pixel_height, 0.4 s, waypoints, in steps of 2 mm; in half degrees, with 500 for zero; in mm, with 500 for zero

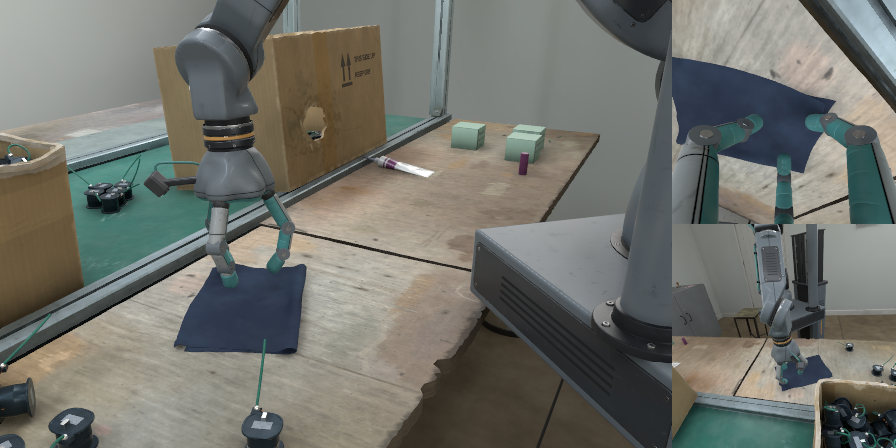R -114 327 702, 7 99 -8, 31 5 95, 56, tips 0 -36 147, 31 18 146, -31 18 147. Camera 1115, 0 36 93, 100 0 0

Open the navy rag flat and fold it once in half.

R232253396497539498501t500500500i500501500m500500500
